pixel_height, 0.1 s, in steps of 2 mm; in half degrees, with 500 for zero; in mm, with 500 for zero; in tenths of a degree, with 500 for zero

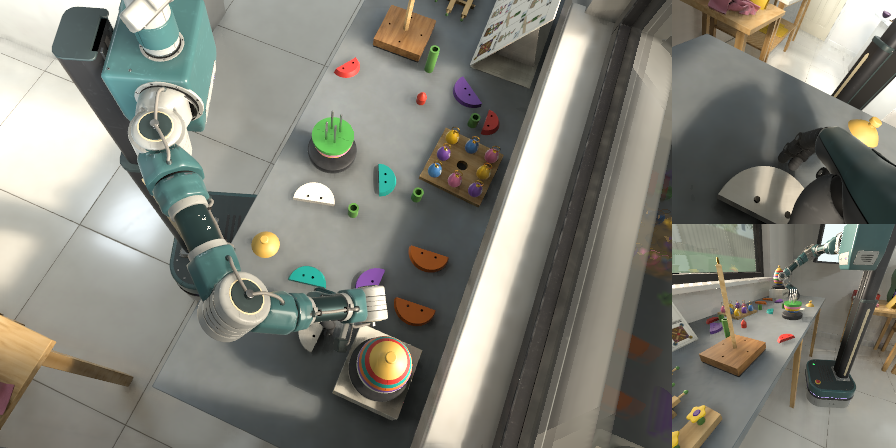R -13 1238 241, -11 97 -21, -90 -1 43, 68, tips 15 5 124, 24 88 126, 7 88 125, -10 40 66, -21 39 59. Base. Camera 2061, 3 93 38, 100 -4 0

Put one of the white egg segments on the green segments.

R311324410500500500501t500500500i500500499m500500500r500500500l500500500 B500500500
